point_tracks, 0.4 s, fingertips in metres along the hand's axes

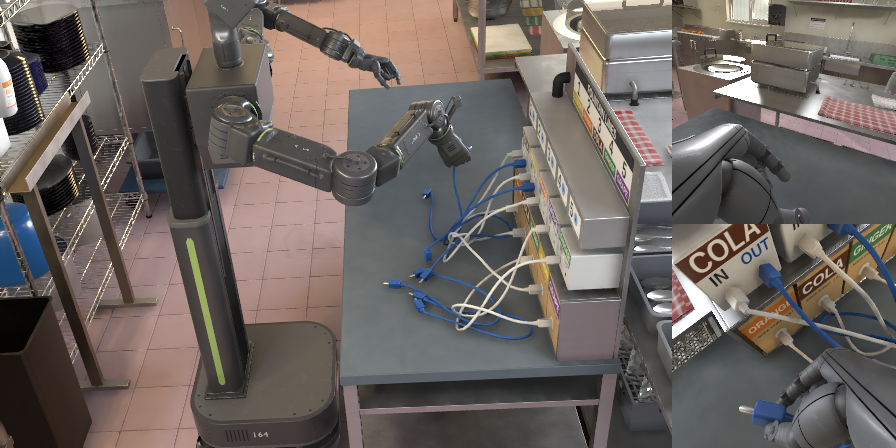R 322 -180 2011, 26 3 96, 53 83 -17, 3, tips 11 28 104, 13 51 106, 5 38 52, -9 36 47, -18 35 43. L 166 -411 2304, 51 85 -11, -78 40 -48, 17, tips 13 -19 104, 13 -60 105, 6 -37 62, -8 -33 56, -18 -33 50. Base. Camera 1178, -9 -83 -55
0: (455.8, 146.8, 1.896)
1: (458.7, 148.7, 2.013)
2: (463.9, 156.2, 2.009)
3 thumb: (0.011, 0.028, 0.104)
4 index: (0.013, 0.051, 0.106)
5 middle: (0.005, 0.038, 0.052)
6 ring: (-0.009, 0.036, 0.047)
7 little: (-0.018, 0.035, 0.043)
10: (370.5, 48.5, 2.317)
11: (387.0, 84.5, 2.295)
12: (396.4, 80.5, 2.313)
13 thumb: (0.013, -0.019, 0.104)
14 index: (0.013, -0.060, 0.105)
15 middle: (0.006, -0.037, 0.062)
16 ring: (-0.008, -0.033, 0.056)
17 little: (-0.018, -0.033, 0.050)
base: (0.000, 0.000, 0.000)

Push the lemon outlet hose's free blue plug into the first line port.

0: (454.6, 139.2, 1.854)
1: (465.2, 137.1, 1.965)
2: (467.8, 144.6, 1.964)
3 thumb: (0.016, 0.056, 0.091)
4 index: (0.019, 0.022, 0.091)
10: (370.5, 48.5, 2.317)
11: (387.1, 84.4, 2.295)
12: (396.3, 80.5, 2.313)
13 thumb: (0.012, -0.019, 0.104)
14 index: (0.012, -0.060, 0.105)
15 middle: (0.005, -0.036, 0.063)
